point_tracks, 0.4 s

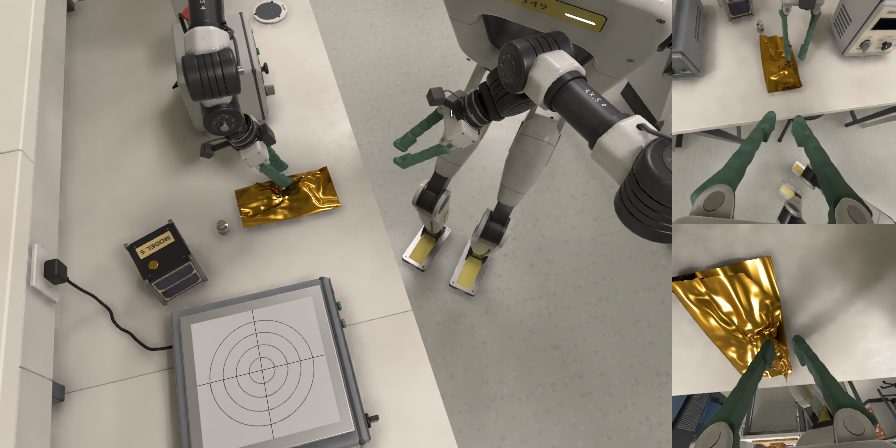R -122 -112 1125, 36 39 85, -28 -82 50, 28. L 135 -143 1008, -66 34 67, 6 -87 49, 26. Camera 951, -2 -49 -87
0: (254.3, 145.1, 1.024)
1: (283.0, 181.3, 1.114)
2: (278.3, 164.9, 1.137)
10: (450.5, 123.6, 0.927)
11: (402.0, 142.8, 1.020)
12: (402.3, 161.2, 0.997)

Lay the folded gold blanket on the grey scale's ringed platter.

0: (254.6, 146.2, 1.029)
1: (283.2, 182.7, 1.118)
2: (278.6, 166.5, 1.142)
10: (450.6, 123.7, 0.927)
11: (402.2, 142.8, 1.020)
12: (402.4, 161.2, 0.997)
